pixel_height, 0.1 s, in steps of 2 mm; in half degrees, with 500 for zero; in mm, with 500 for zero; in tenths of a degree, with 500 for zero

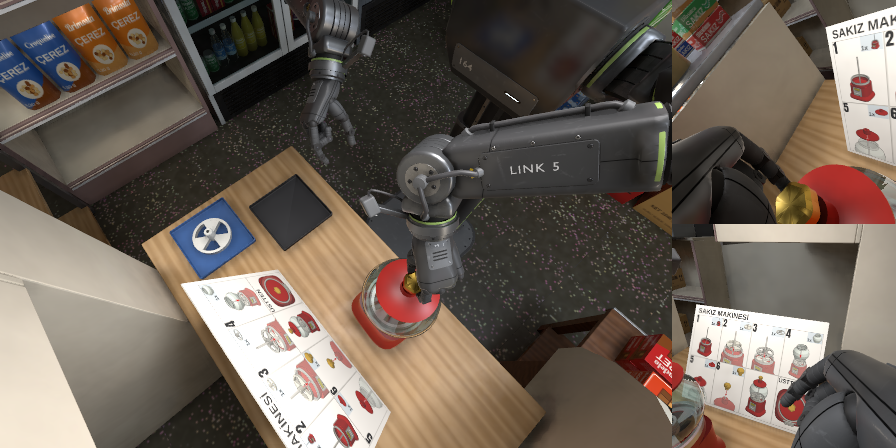R 0 472 354, 42 76 -49, -75 0 -66, 33, tips 13 8 105, 13 71 106, 5 37 63, -9 34 56, -18 33 50. L 125 499 117, 0 100 1, -24 -1 97, 18, tips 13 -18 104, 13 -59 105, 5 -37 52, -9 -36 47, -18 -35 43. Base. Camera 1667, -1 92 40, 100 1 0

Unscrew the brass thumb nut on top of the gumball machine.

R336148597500500500501t500499500i500500500m500500500r500500500l499500500 L415281584499506500485t503483496i501517495m500500500r500500500l500500500 B500500500
